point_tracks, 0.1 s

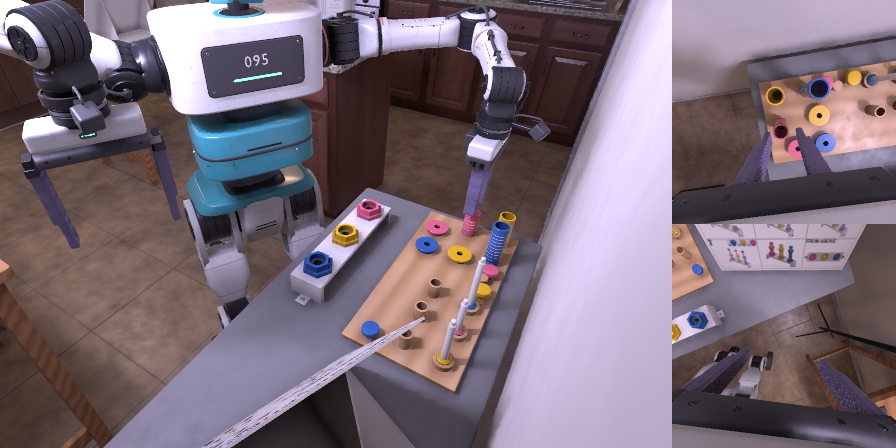R -308 -1 611, 0 78 62, -89 29 -36, 128. L 300 -45 904, 0 79 62, -54 52 -66, 45. Base. Camera 626, 0 -78 -62
0: (95.4, 149.0, 0.536)
1: (176.6, 208.2, 0.637)
2: (68.4, 237.2, 0.584)
10: (485.6, 153.0, 0.830)
11: (468.5, 209.7, 0.883)
12: (478.0, 195.2, 0.926)
base: (0.000, 0.000, 0.000)

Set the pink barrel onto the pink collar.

0: (95.2, 148.9, 0.536)
1: (176.4, 208.2, 0.637)
2: (68.2, 237.1, 0.584)
10: (487.2, 154.3, 0.834)
11: (470.3, 210.6, 0.888)
12: (479.4, 195.9, 0.930)
